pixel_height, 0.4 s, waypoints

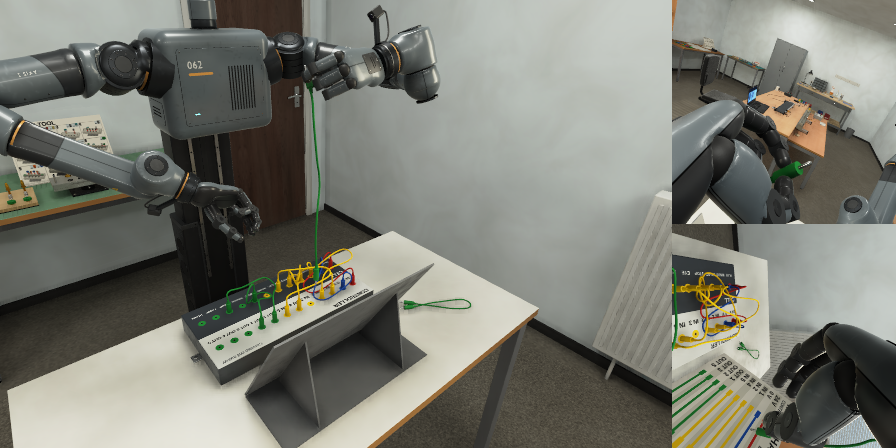R -192 430 776, 63 67 -39, 52 0 85, 25, tips 17 26 123, 25 67 125, 6 67 124, -13 40 67. L -50 114 743, -88 46 10, 20 17 97, 1, tips 17 -33 108, 25 -55 109, 6 -45 66, -13 -42 58. Base. Camera 763, 1 46 89, 100 -2 0

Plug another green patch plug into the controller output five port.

R244231333t500500500i500501500m500500500r500500501 L293085651499501500499t501496499i500503498m500500500r500501501 B500500500
